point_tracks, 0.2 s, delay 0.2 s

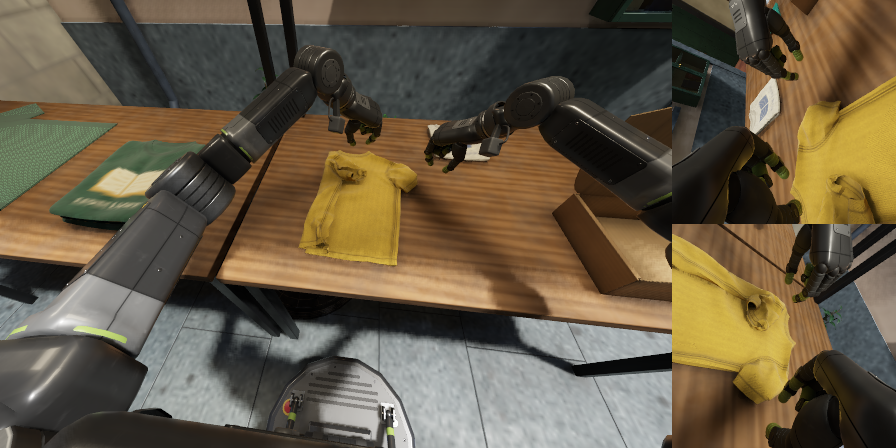R 262 -151 572, 11 47 87, -75 -53 38, 13, tips 15 27 124, 15 67 125, 7 43 74, -10 40 66, -21 39 60. L 67 -219 595, -4 30 95, -99 13 -8, 14, tips 15 -27 124, 15 -67 125, 7 -43 74, -10 -40 66, -21 -39 60. Base. Camera 1293, -1 -61 -79
0: (454.4, 123.5, 0.467)
1: (443.8, 166.8, 0.565)
2: (431.8, 161.2, 0.578)
3: (0.015, 0.027, 0.124)
4: (0.015, 0.067, 0.125)
5: (0.007, 0.043, 0.074)
6: (-0.010, 0.040, 0.066)
7: (-0.021, 0.039, 0.060)
10: (368.3, 104.2, 0.480)
11: (353.9, 141.0, 0.594)
12: (366.4, 139.8, 0.596)
13: (0.015, -0.027, 0.124)
14: (0.015, -0.067, 0.125)
15: (0.007, -0.043, 0.074)
16: (-0.010, -0.040, 0.066)
17: (-0.021, -0.039, 0.060)
base: (0.000, 0.000, 0.000)

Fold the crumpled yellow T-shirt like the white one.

0: (450.9, 118.0, 0.502)
1: (444.0, 159.9, 0.598)
2: (433.1, 154.6, 0.612)
5: (0.007, 0.043, 0.073)
10: (366.4, 99.1, 0.468)
11: (352.1, 138.2, 0.581)
12: (364.8, 136.9, 0.584)
16: (-0.010, -0.041, 0.066)
